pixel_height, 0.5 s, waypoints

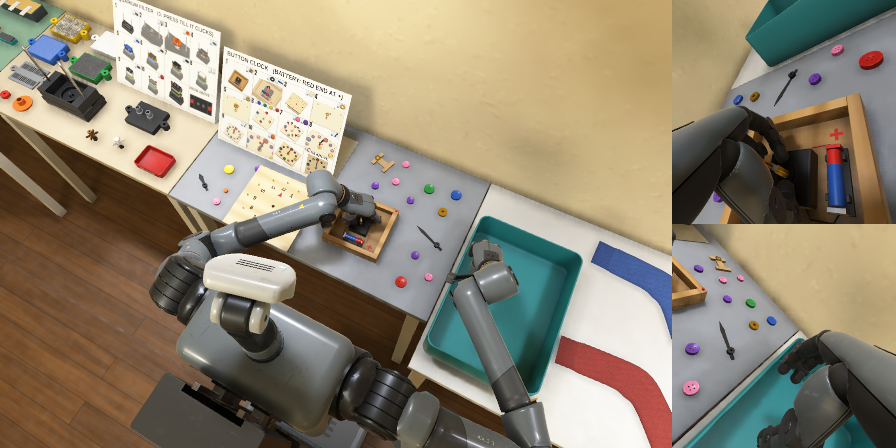R 305 1137 439, 0 100 0, 24 0 97, 64, tips 17 7 123, 27 87 125, 6 87 124, -16 87 121. L 31 1251 629, 0 100 0, -100 0 -9, 10, tips 17 -26 107, 25 -62 108, 6 -44 66, -13 -42 58. Base. Camera 1283, -3 89 45, 100 4 0

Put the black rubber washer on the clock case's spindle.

R473267146500500500501t500500500i500500500m500500500r500500500 L361222030500500500550t500535514i502471511m500500508r500502507 B500500499
